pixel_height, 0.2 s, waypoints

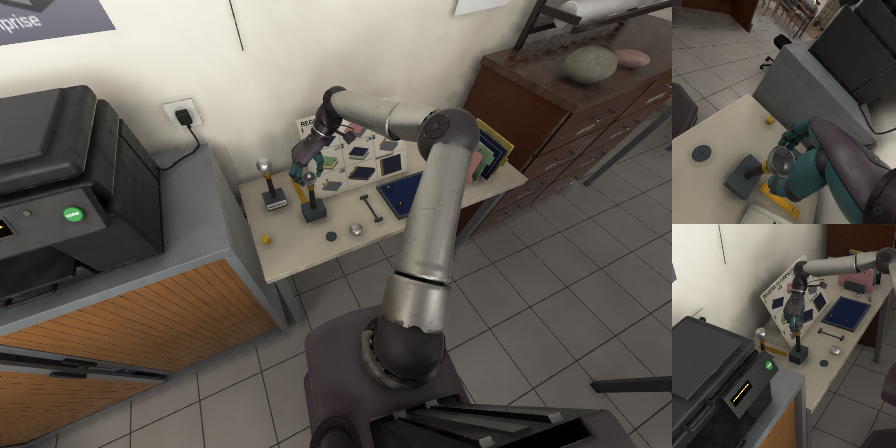R -84 579 576, 0 100 0, -84 0 -55, 45, tips 15 16 124, 23 76 125, 6 76 125, -10 40 66, -22 39 60. Camera 777, 0 82 57, 100 0 0

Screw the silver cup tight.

R309176198500500500492t500503500i500495500m500495500r500500500l500500499
